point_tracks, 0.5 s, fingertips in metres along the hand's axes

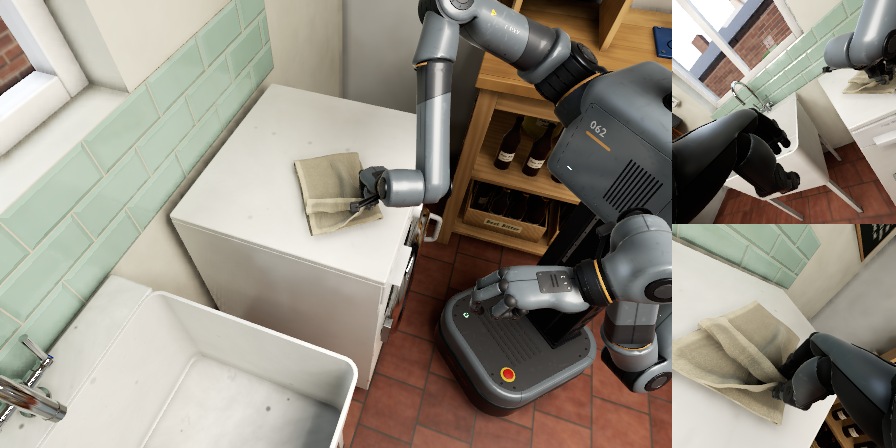R 79 -57 1022, -1 50 87, -24 -84 48, 0, tips 17 35 124, 24 52 125, 6 50 126, -13 41 59. L 258 131 676, -24 57 79, 97 21 14, 38, tips 17 -19 124, 26 -74 125, 6 -74 125, -13 -40 67. Camera 825, -2 -60 -80
0: (371.9, 169.5, 0.918)
1: (368.5, 202.9, 1.018)
2: (366.2, 196.1, 1.027)
3 thumb: (0.017, 0.035, 0.124)
4 index: (0.024, 0.052, 0.125)
5 middle: (0.006, 0.050, 0.126)
6 ring: (-0.013, 0.041, 0.059)
10: (541.9, 268.5, 0.582)
11: (511.3, 307.7, 0.680)
12: (478.6, 301.1, 0.672)
13 thumb: (0.017, -0.019, 0.124)
14 index: (0.026, -0.074, 0.125)
15 middle: (0.006, -0.074, 0.125)
16 ring: (-0.013, -0.040, 0.067)

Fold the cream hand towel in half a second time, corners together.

0: (377.7, 181.0, 0.906)
1: (371.0, 205.8, 1.016)
2: (368.8, 198.3, 1.022)
3 thumb: (0.021, 0.067, 0.110)
4 index: (0.023, 0.035, 0.117)
5 middle: (0.006, 0.034, 0.115)
6 ring: (-0.013, 0.042, 0.057)
10: (541.9, 268.4, 0.582)
11: (511.3, 307.7, 0.680)
12: (478.6, 301.1, 0.672)
13 thumb: (0.017, -0.020, 0.124)
14 index: (0.026, -0.073, 0.125)
